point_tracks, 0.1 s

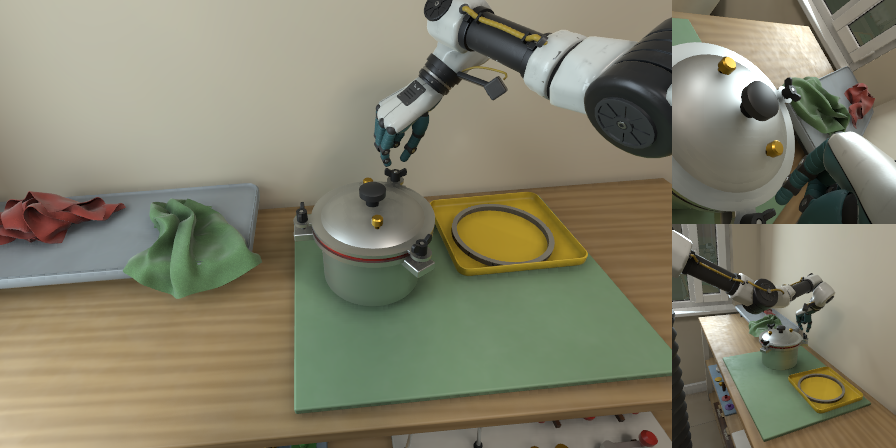R 110 -121 718, -5 65 76, -91 29 -30, 9, tips 15 29 124, 15 64 126, 7 43 74, -10 40 66, -21 39 59. Base. Camera 1321, -5 -78 -62
0: (407.5, 98.2, 0.627)
1: (402.2, 154.8, 0.723)
2: (388.4, 158.7, 0.714)
3: (0.015, 0.029, 0.124)
4: (0.015, 0.064, 0.126)
5: (0.007, 0.043, 0.074)
6: (-0.010, 0.040, 0.066)
7: (-0.021, 0.039, 0.059)
base: (0.000, 0.000, 0.000)

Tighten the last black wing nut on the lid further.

0: (414.0, 104.7, 0.629)
1: (401.8, 156.6, 0.730)
2: (389.4, 161.0, 0.719)
3: (0.015, 0.030, 0.124)
4: (0.015, 0.064, 0.125)
5: (0.007, 0.044, 0.073)
6: (-0.010, 0.041, 0.065)
